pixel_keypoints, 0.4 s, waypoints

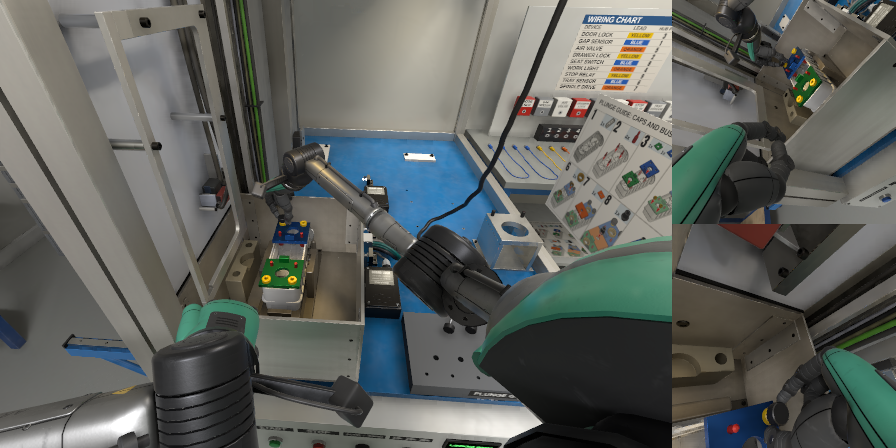R -136 -19 782, 6 74 67, -72 -44 54, 15, tips 15 25 124, 16 66 126, 6 45 62, -10 42 56, -22 41 51. L -134 172 376, -37 70 61, 4 67 -74, 0, tips 33 -78 95, 29 -110 121, 5 -40 64, -10 -37 59, -22 -38 54. Base. Head -36 36. Camera 1437, 2 -80 -60

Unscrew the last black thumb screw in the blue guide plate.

R453424519446492499446483502t500500500i500501500m500498508r500499507l501498504 L407632502387723501392698501t500500500i501501500m500500500r500500501l500500500 B500500500
